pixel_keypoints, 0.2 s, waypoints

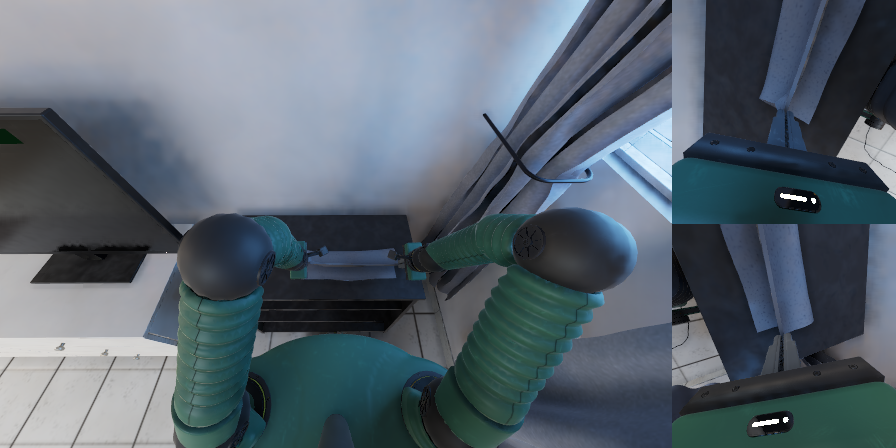R 239 144 807, -1 24 97, -5 -97 23, 3. L -116 140 808, -2 24 97, 5 97 -23, 2. Base. Head 0 54. Camera 1585, 0 -58 -81

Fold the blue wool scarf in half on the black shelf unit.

R577565505566574503564559506 L463563507468567508468563504 B500500500 E500500
